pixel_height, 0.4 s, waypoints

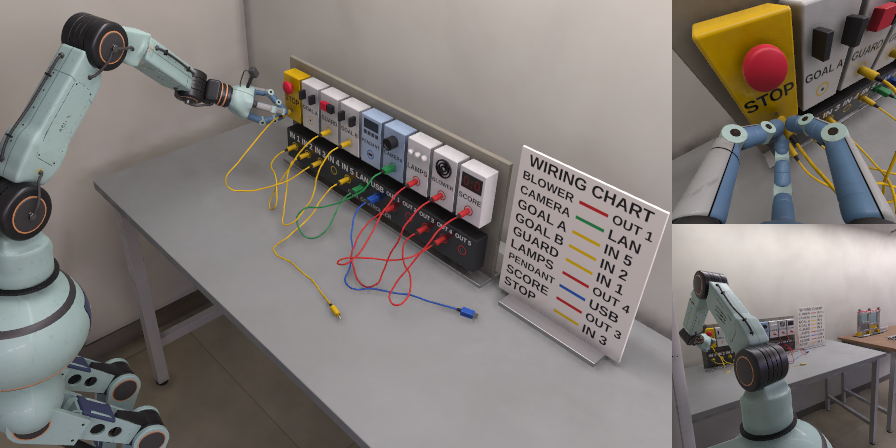R -151 857 1690, 89 41 22, -6 57 -82, 6, tips 0 -8 145, 11 4 145, -12 4 145. Base. Camera 1044, 0 59 81, 100 1 0

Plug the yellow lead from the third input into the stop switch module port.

R283110188500500500494t500501499i485496492m514496492
